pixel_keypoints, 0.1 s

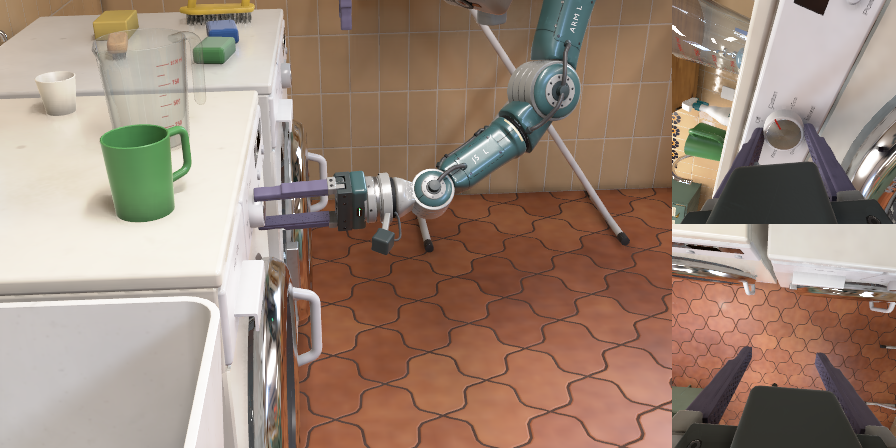R 15 -349 1360, 3 89 45, -2 -45 89, 80. L -97 -20 1101, -99 9 -5, 1 62 78, 50. Camera 1251, -3 -89 -45

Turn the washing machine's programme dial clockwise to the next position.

R506109500 L515466501431505506426447496
